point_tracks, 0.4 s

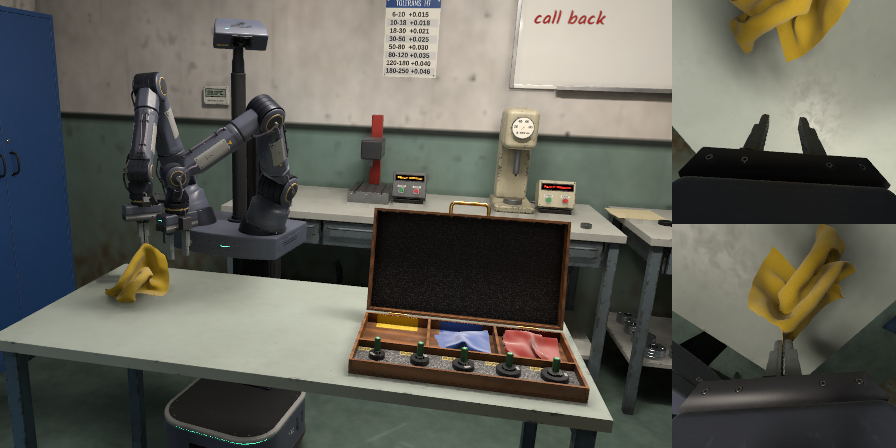R -609 55 1766, -3 97 24, -83 11 -55, 2. L -452 84 1598, -4 97 25, 59 -18 79, 41. Base. Camera 636, 3 -97 -24
0: (140.7, 203.2, 1.737)
1: (146.3, 239.8, 1.772)
2: (139.2, 240.7, 1.760)
10: (175.9, 211.5, 1.568)
11: (185.9, 249.9, 1.622)
12: (168.6, 254.6, 1.574)
base: (0.000, 0.000, 0.000)

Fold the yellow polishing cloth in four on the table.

0: (140.9, 203.0, 1.738)
1: (146.2, 239.7, 1.772)
2: (139.6, 240.6, 1.760)
10: (175.9, 211.5, 1.568)
11: (185.9, 250.0, 1.622)
12: (168.5, 254.7, 1.574)
